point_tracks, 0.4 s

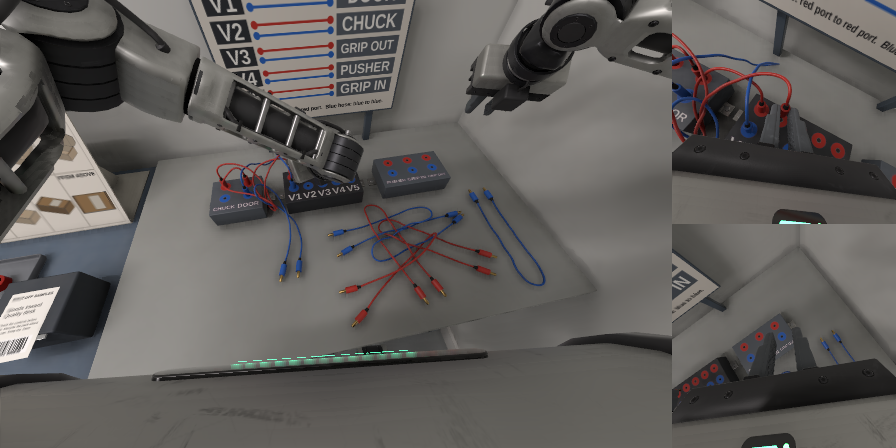R 274 -223 425, 12 -3 99, 98 17 -11, 24. L -73 -145 532, -38 -21 90, 87 -41 26, 12. Base. Head -3 57. Camera 465, 0 -54 -84
0: (525.6, 62.2, 0.306)
1: (467.6, 104.2, 0.427)
2: (491.7, 106.8, 0.422)
10: (320.4, 160.2, 0.424)
11: (310.4, 159.9, 0.537)
12: (298.3, 164.5, 0.528)
base: (0.000, 0.000, 0.000)
head: (-0.059, 1.001)

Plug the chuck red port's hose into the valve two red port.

0: (525.8, 62.5, 0.306)
1: (467.7, 104.4, 0.427)
2: (491.8, 107.0, 0.422)
10: (320.9, 162.1, 0.427)
11: (308.7, 162.2, 0.538)
12: (301.1, 165.1, 0.533)
head: (-0.057, 0.998)
